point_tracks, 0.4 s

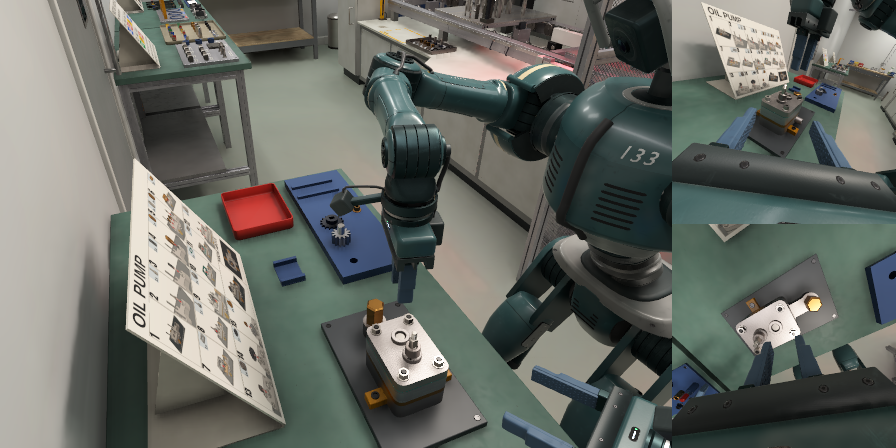R 94 86 658, 2 82 57, -10 -57 82, 31. L 231 210 554, -74 -25 62, 66 -44 61, 75. Base. Camera 631, -2 -82 -57
0: (406.8, 213.5, 0.590)
1: (405.0, 296.1, 0.638)
2: (397.4, 272.0, 0.679)
10: (643.6, 454.9, 0.480)
11: (543.0, 373.2, 0.583)
12: (510.9, 426.4, 0.525)
base: (0.000, 0.000, 0.000)

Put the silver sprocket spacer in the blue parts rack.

0: (419.9, 261.7, 0.574)
1: (416.9, 343.2, 0.621)
2: (408.2, 315.7, 0.663)
10: (644.0, 454.7, 0.480)
11: (543.3, 373.0, 0.583)
12: (511.2, 426.2, 0.525)
